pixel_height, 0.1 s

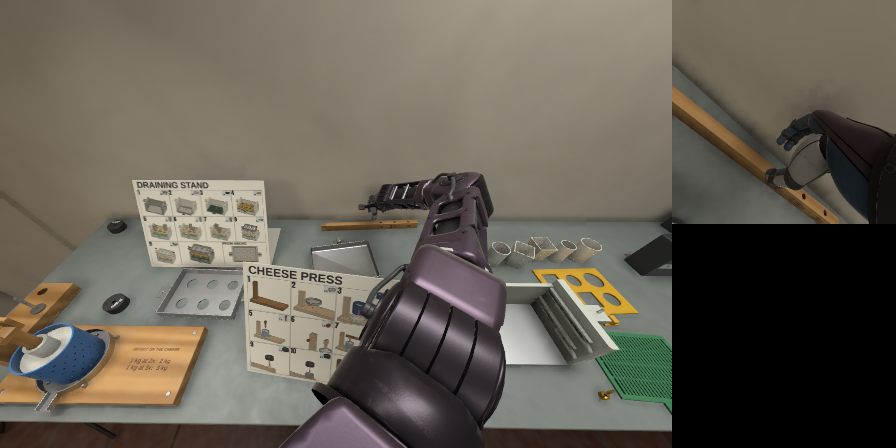R 139 584 635, 0 100 7, -5 -7 100, 34, tips 13 16 105, 20 62 106, 5 62 105, -8 34 56, -18 33 50. Base. Head -55 45. Camera 669, 0 71 71, 100 0 0

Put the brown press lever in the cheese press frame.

R371216067501500500499t500500500i500500500m500500500r500500500l500500500 B500500500 E500500
